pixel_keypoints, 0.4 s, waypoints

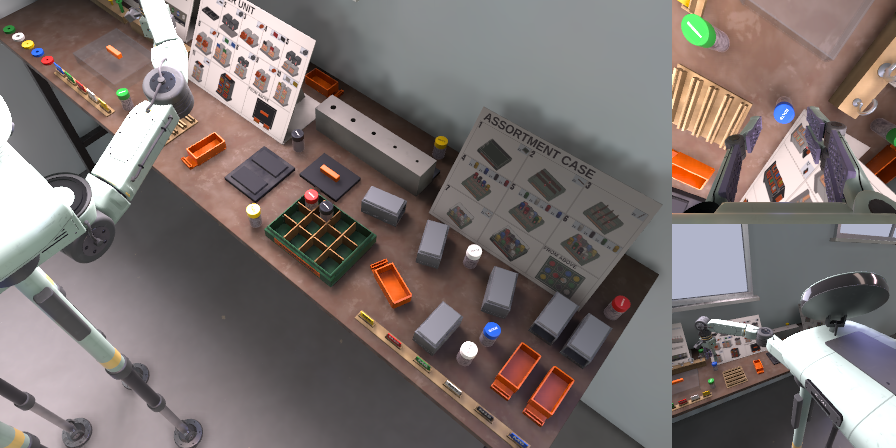R -484 -481 1560, 0 56 83, 19 -81 55, 56. Base. Camera 1143, 0 -56 -83

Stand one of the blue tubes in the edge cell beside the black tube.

R325211516331276515340250515 B500500500
